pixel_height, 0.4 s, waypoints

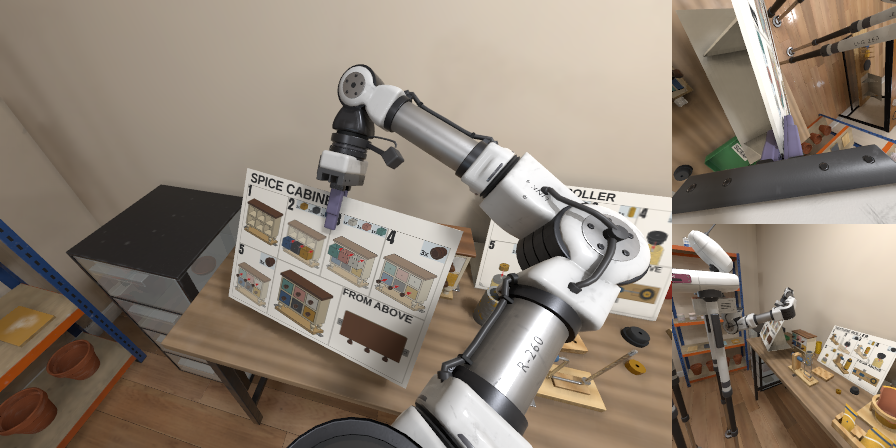R -7 312 370, -22 87 -43, -39 -49 -78, 3. Base. Camera 614, 0 65 76, 100 0 0

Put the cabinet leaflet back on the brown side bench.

R368241280499474500497 B500500500
